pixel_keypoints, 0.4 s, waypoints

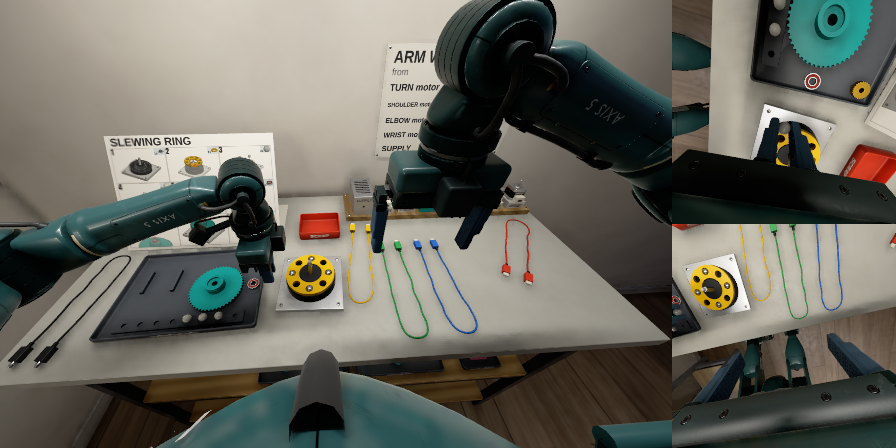R 116 23 314, 0 75 66, 100 -4 4, 110. L -137 99 468, 0 75 66, -9 -65 75, 15. Base. Camera 480, 0 -75 -66

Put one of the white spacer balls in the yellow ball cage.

R611401500 L465469559471529544470544556 B500500500
